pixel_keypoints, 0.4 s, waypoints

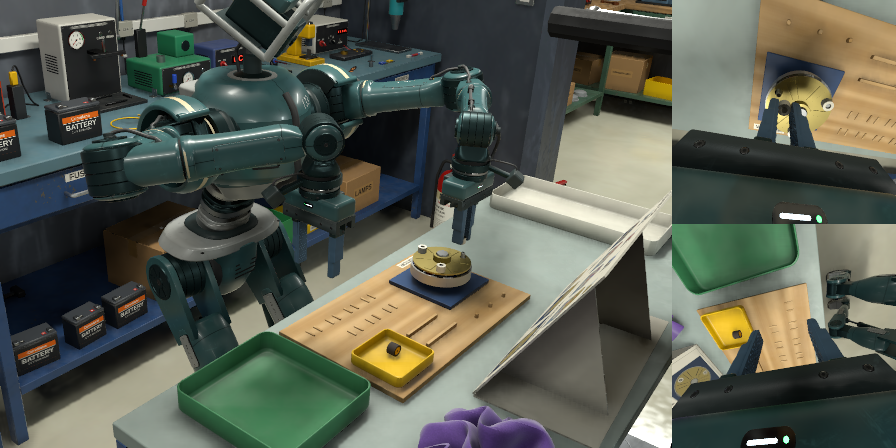R -31 61 1140, -4 91 42, -76 -30 57, 60. L 238 21 1347, -4 91 42, -65 30 -70, 16. Base. Camera 1575, 4 -90 -42

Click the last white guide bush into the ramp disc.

R482453500499568500462544500 L633438508623528512629523504 B500500500
